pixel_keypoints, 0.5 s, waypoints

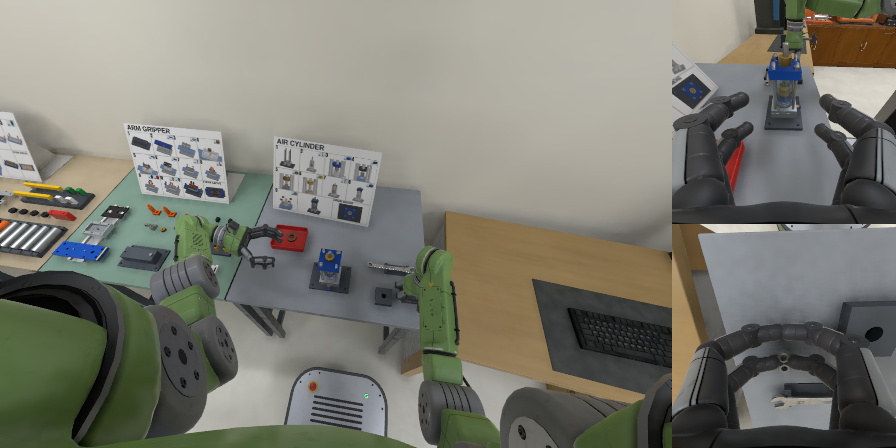R 251 249 830, 0 59 81, -99 -12 8, 0, tips 18 -6 130, 18 4 130, -18 11 131, -18 -13 131. L -193 80 771, 96 26 13, -14 80 -58, 72, tips 18 44 147, 18 -44 147, -18 -43 147, -18 44 146. Base. Camera 832, 0 -59 -81

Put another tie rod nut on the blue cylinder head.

R582580460575602465569602464t500513491i500480485m500478484r500522485 L400522500434554504442520496t500500500i500500500m500500500r500500501 B500500500
